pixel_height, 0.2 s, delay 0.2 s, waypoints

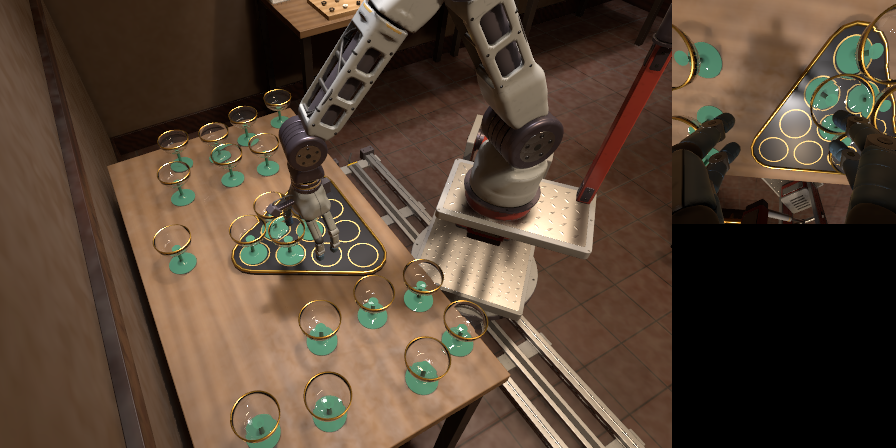R -72 774 663, 0 100 0, -59 -1 81, 104, tips 19 -60 147, 18 60 147, -18 60 147, -18 -60 147. Base. Camera 927, -2 75 67, 100 2 0

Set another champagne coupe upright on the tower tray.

R312251153499494500501t500500500i500500500m500501500r500500500 B500500500
